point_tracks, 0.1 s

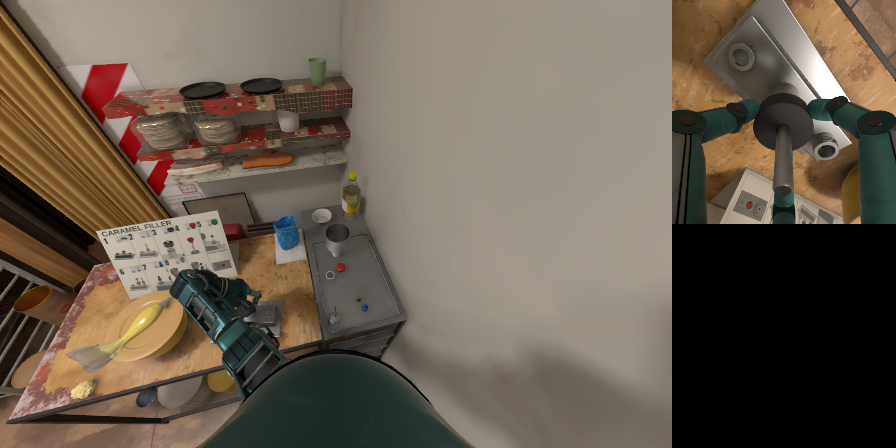R -316 288 770, 0 66 75, -91 32 -28, 49, tips 0 -34 152, 29 17 152, -27 16 151. Base. Head 0 48. Camera 1733, 0 -67 -74
0: (230.9, 291.6, 0.680)
1: (253.3, 302.6, 0.780)
2: (232.7, 311.1, 0.760)
3: (0.000, -0.034, 0.152)
4: (0.029, 0.017, 0.152)
5: (-0.027, 0.016, 0.151)
base: (0.000, 0.000, 0.000)
head: (0.003, 0.838)

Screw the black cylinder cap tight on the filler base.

0: (230.9, 291.7, 0.679)
1: (253.6, 302.8, 0.778)
2: (232.3, 311.6, 0.758)
3: (0.000, -0.036, 0.152)
4: (0.030, 0.018, 0.152)
5: (-0.028, 0.017, 0.151)
